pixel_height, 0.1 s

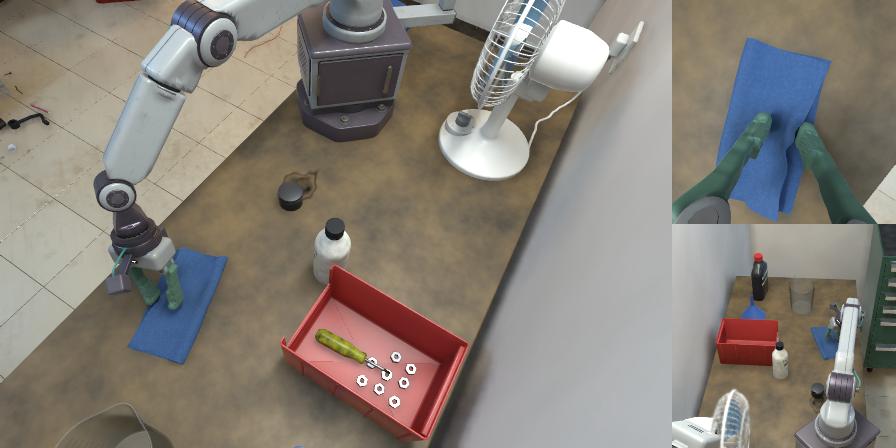R -249 694 257, 11 93 -36, -95 20 23, 30. Camera 723, 6 86 51, 100 -7 0

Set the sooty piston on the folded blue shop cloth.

hold
